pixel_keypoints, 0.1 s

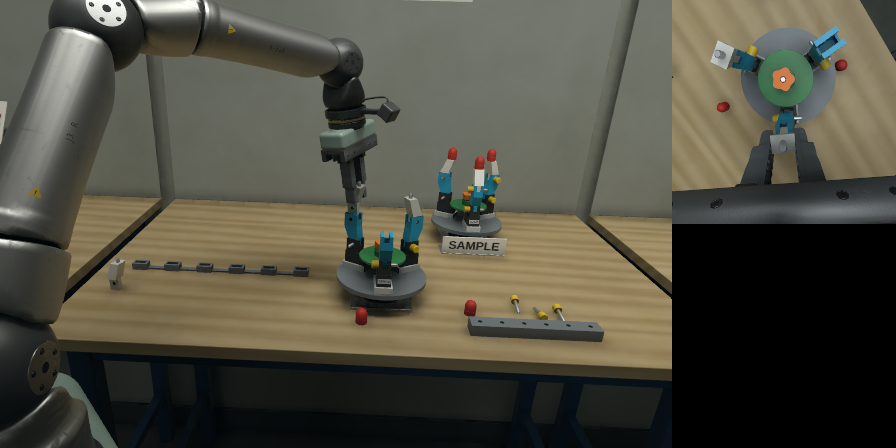R 36 -55 884, 14 92 36, -54 38 -75, 19. Base. Camera 465, 3 -93 -37

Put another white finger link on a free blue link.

R513354511522452496516457512
